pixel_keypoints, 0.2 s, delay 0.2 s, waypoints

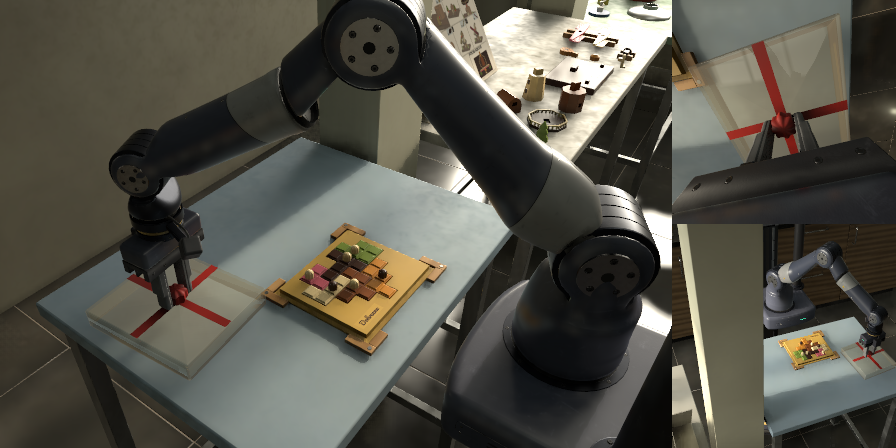R -240 102 870, 0 80 60, -51 52 -68, 31. Base. Camera 660, 0 -80 -60

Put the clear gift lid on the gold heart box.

R327469469351557470332583474 B501500500
